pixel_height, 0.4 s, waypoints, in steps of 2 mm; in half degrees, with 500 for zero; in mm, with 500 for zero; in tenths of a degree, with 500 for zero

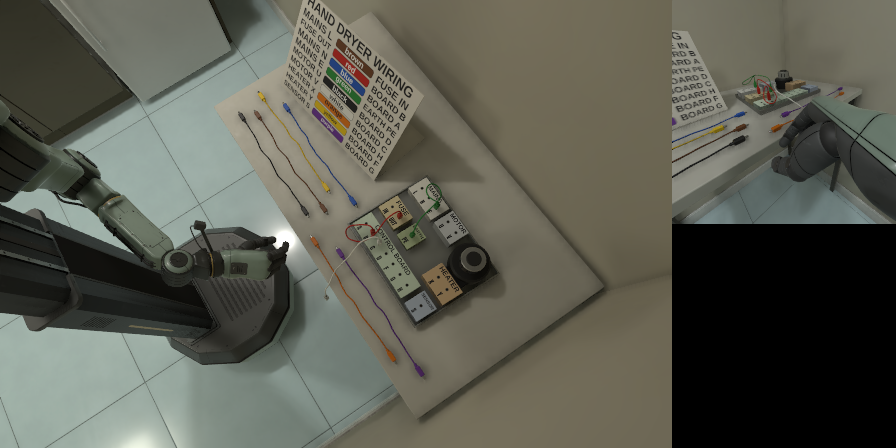R -245 1140 279, 41 73 54, 89 -19 -42, 9, tips 19 36 149, 21 76 150, 8 53 89, -14 48 80. Base. Camera 2045, -8 96 28, 100 8 0

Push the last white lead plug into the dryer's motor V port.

R290264447546524514501t500500500i500499500m500500500r500500500 B500500500
